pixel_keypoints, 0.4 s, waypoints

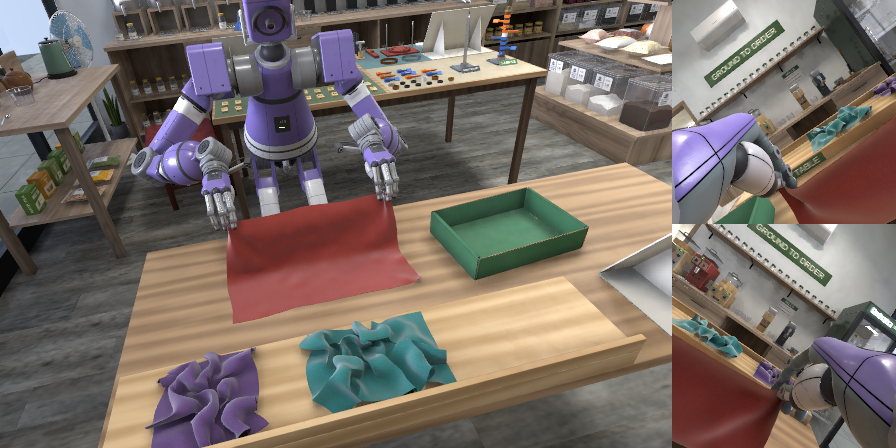R -248 3 949, 19 98 -3, 14 -5 -99, 0, tips 19 60 120, 27 62 125, 6 47 123, -11 46 119. L 114 -67 1001, 19 98 -3, -13 5 99, 0, tips 8 -50 121, 20 -38 121, 4 -55 127, -12 -47 122. Base. Camera 658, -7 -82 -57

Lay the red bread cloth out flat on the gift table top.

R387435560397507557395505552t502526482i493477490m499493496r500500500 L531399558540466552541464553t512465478i498513492m501518491r500500500
